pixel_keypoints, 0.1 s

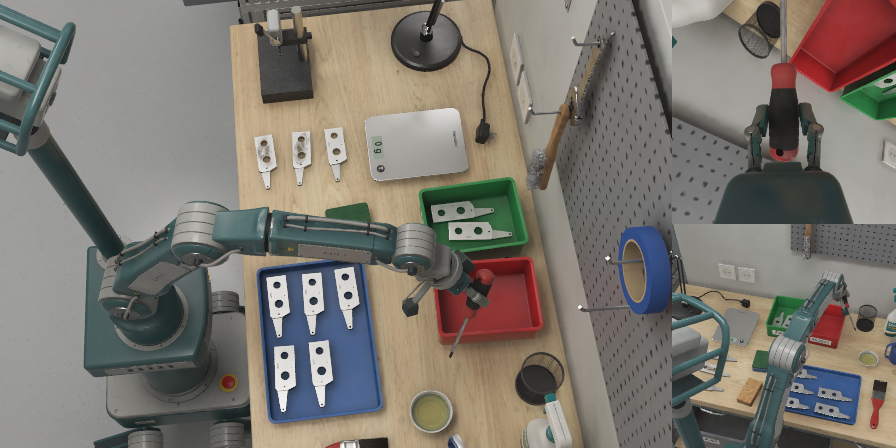R 254 127 1642, 62 43 65, -40 -54 74, 33. Base. Camera 1814, -5 -42 -91

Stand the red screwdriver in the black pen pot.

R603566499641610507636600492 B500498500
